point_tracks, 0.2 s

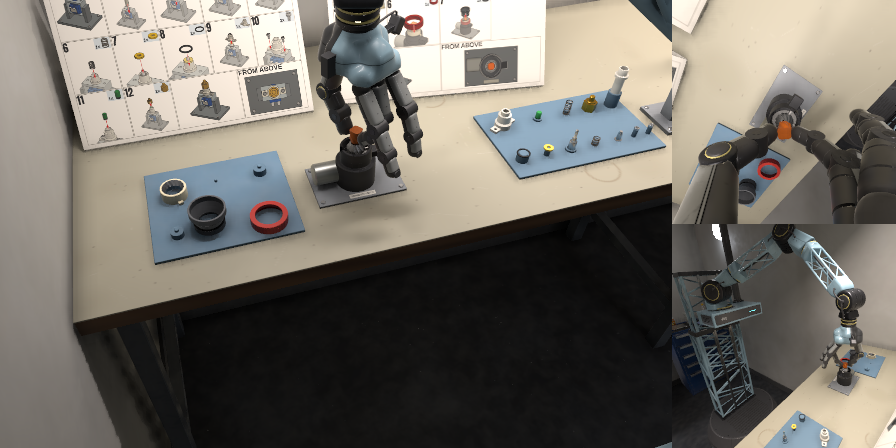R 29 -149 938, 0 69 72, 72 50 -48, 16, tips 0 -21 176, 30 94 176, 0 19 178, -30 102 174. Base. Camera 693, 0 -69 -73
0: (355.6, 58.2, 0.851)
1: (345.4, 121.9, 0.947)
2: (362.7, 131.9, 0.930)
3: (0.000, -0.021, 0.176)
4: (0.030, 0.094, 0.176)
5: (0.000, 0.019, 0.178)
6: (-0.030, 0.102, 0.174)
base: (0.000, 0.000, 0.000)

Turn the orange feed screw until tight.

0: (355.8, 58.0, 0.852)
1: (343.5, 123.2, 0.945)
2: (365.1, 130.2, 0.933)
3: (0.000, -0.022, 0.176)
5: (0.000, 0.020, 0.178)
6: (-0.030, 0.100, 0.176)
